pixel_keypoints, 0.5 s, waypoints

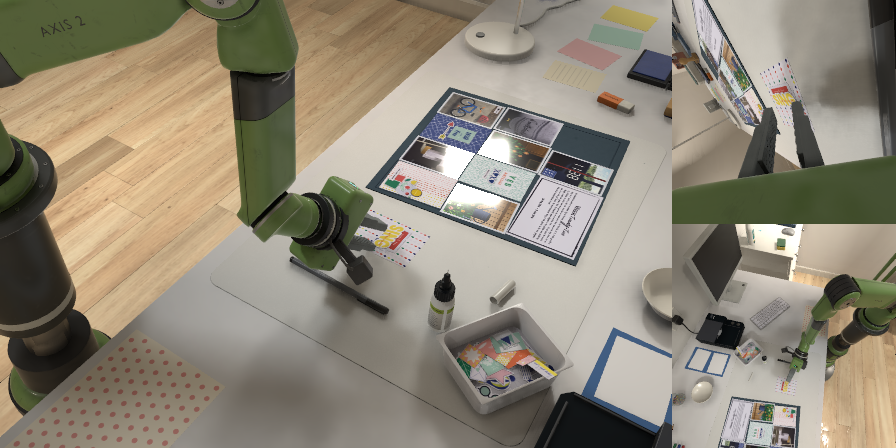R 56 15 929, 55 13 83, -49 85 19, 21. Camera 683, 0 -72 -69

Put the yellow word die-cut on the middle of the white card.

R467489447532477450509537455
